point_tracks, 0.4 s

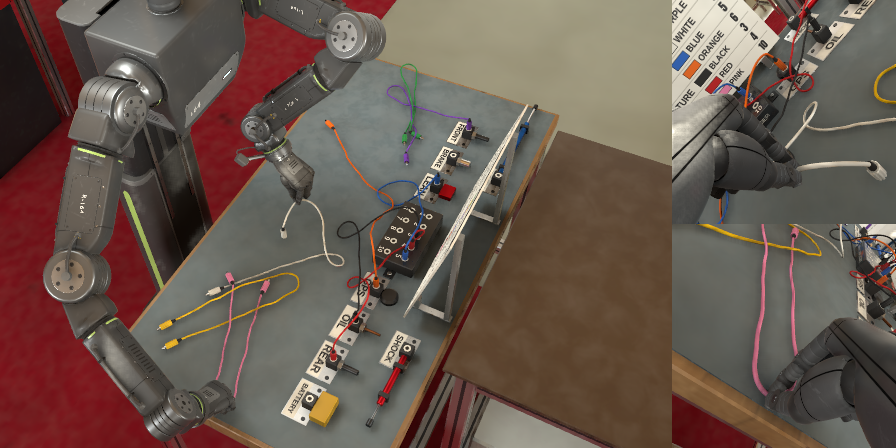R -240 370 1467, 3 62 78, 54 -67 51, 0, tips 13 35 104, 14 44 105, 5 37 62, -9 34 55, -18 33 49. L -88 -54 1671, 3 62 78, -79 -46 40, 0, tips 11 -36 105, 14 -43 105, 6 -37 56, -9 -35 49, -18 -35 44. Base. Camera 1381, -3 -63 -78
0: (204.2, 381.6, 1.373)
1: (211.2, 413.0, 1.462)
2: (217.4, 405.0, 1.472)
3: (0.013, 0.035, 0.104)
4: (0.014, 0.044, 0.105)
5: (0.005, 0.037, 0.062)
6: (-0.009, 0.034, 0.055)
7: (-0.018, 0.033, 0.049)
10: (291.9, 162.6, 1.577)
11: (292.7, 197.0, 1.675)
12: (299.4, 201.0, 1.667)
13: (0.011, -0.036, 0.105)
14: (0.014, -0.043, 0.105)
15: (0.006, -0.037, 0.056)
16: (-0.009, -0.035, 0.049)
17: (-0.018, -0.035, 0.044)
base: (0.000, 0.000, 0.000)

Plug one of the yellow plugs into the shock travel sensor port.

0: (204.5, 382.0, 1.375)
1: (211.4, 413.3, 1.463)
2: (217.7, 405.3, 1.474)
4: (0.013, 0.045, 0.106)
7: (-0.018, 0.033, 0.048)
10: (305.4, 160.7, 1.623)
11: (305.8, 193.7, 1.722)
12: (311.4, 198.4, 1.713)
13: (0.014, -0.047, 0.102)
14: (0.016, -0.032, 0.101)
15: (0.006, -0.037, 0.055)
